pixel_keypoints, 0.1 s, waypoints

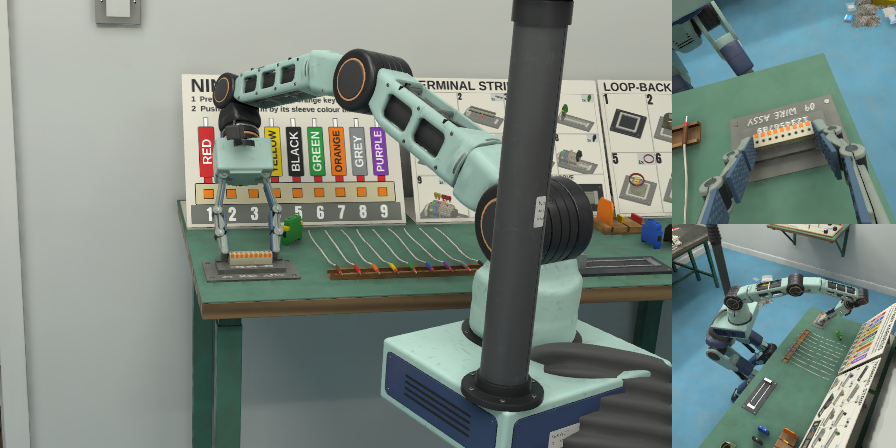R -142 33 1549, 11 92 -37, -97 2 -23, 69. Base. Camera 520, 5 -96 -28

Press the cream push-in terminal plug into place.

R409432501444529502383531501 B500500500
